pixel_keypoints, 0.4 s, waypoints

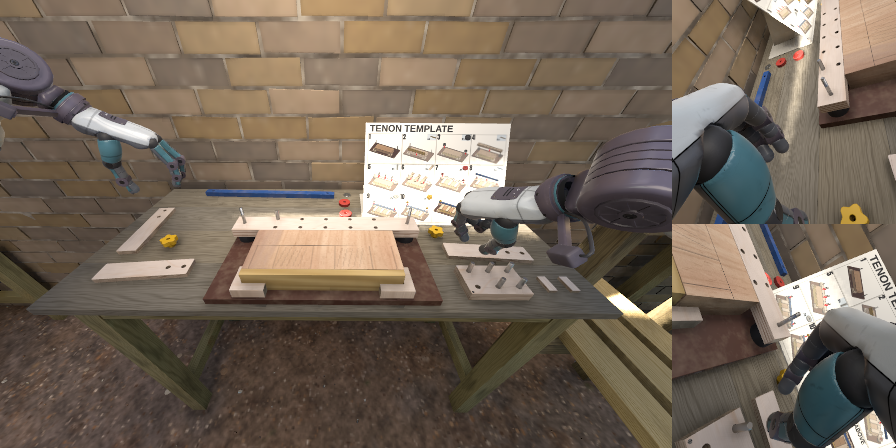R 292 35 470, 25 59 77, -57 -55 61, 11, tips 21 36 153, 23 80 155, 9 54 93. L -445 -102 549, 0 80 61, -90 26 -35, 68, tips 21 -14 153, 29 -102 155, 6 -102 155. Camera 423, 0 -80 -60

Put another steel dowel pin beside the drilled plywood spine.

R651503567645558550629542556t500500500i500500500m500500500 L292360501295443498342431503t500501500m500500500
